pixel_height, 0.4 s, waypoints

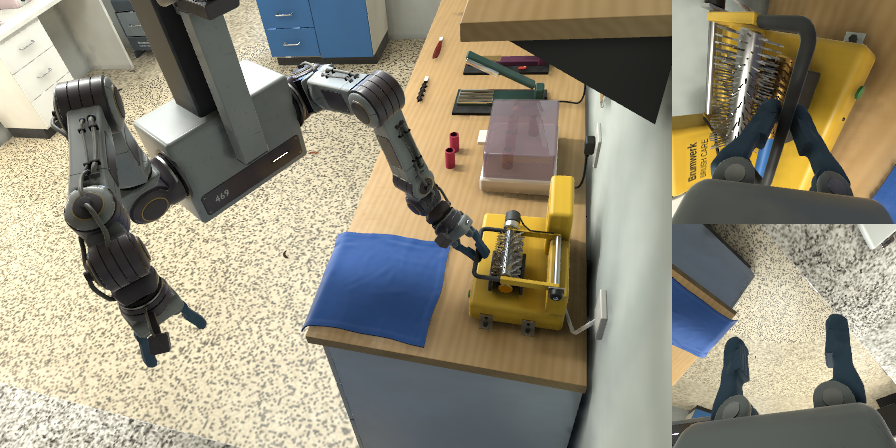R -361 617 446, 0 100 0, -74 0 -67, 72. L 159 906 794, 61 65 -45, -64 74 21, 7. Base. Camera 1044, -13 68 72, 98 18 0

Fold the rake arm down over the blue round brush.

R173338427 L479253139500500500523 B500500500
